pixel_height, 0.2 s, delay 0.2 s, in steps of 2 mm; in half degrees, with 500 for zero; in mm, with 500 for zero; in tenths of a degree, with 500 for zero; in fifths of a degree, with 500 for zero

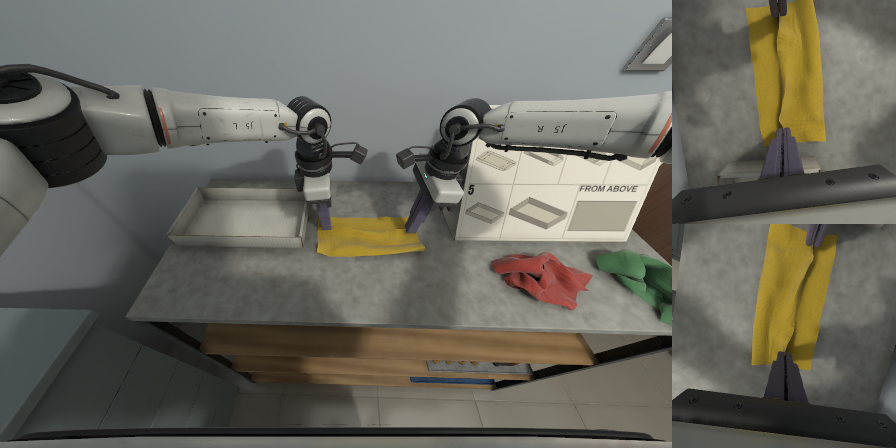R 186 428 369, -9 100 0, -4 0 100, 2. L -25 429 380, 8 100 1, 5 0 -100, 2. Base. Head 0 49. Camera 1354, 0 75 66, 100 0 0

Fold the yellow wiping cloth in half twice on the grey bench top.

R410224463500500500521 L325221462500500500521 B500500500 E501500
